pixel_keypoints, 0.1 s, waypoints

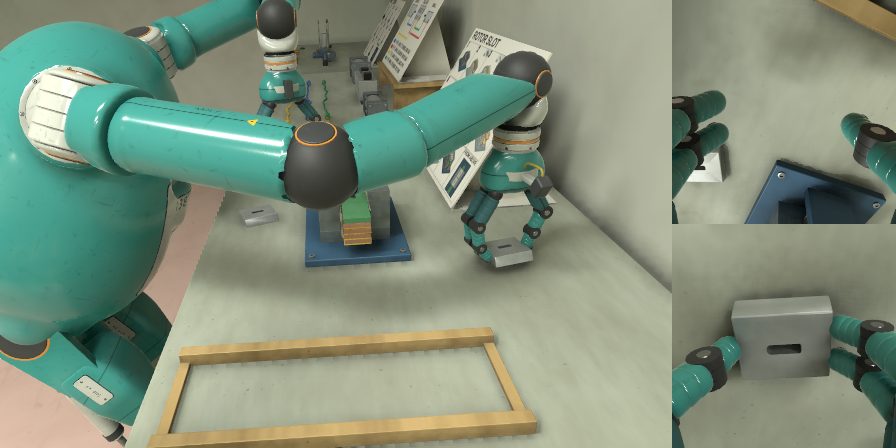R 247 29 779, 5 90 43, -96 16 -21, 54, tips 0 -36 145, 12 35 146, -12 35 147. L -94 -154 1056, 5 90 43, 93 -21 32, 72, tips 0 46 145, 12 -44 147, -12 -44 147. Base. Camera 401, -5 -90 -43

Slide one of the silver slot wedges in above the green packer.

R676404495685516494649526497t500523494i500482497m500482497 L446290500476377501428388499t500500500i500500500m500500500 B500500500
